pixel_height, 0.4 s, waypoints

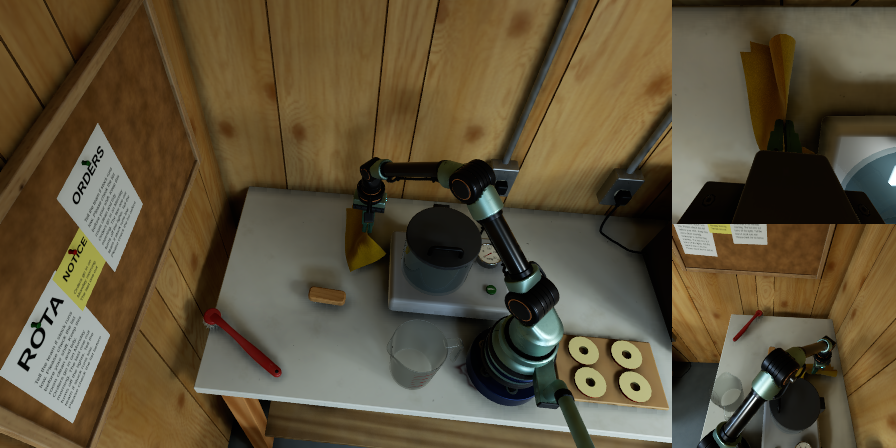R 94 1058 760, 1 100 -1, 98 -1 -19, 3. Camera 1112, 1 81 59, 100 -1 0

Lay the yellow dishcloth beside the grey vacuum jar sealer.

R372228030500508500503
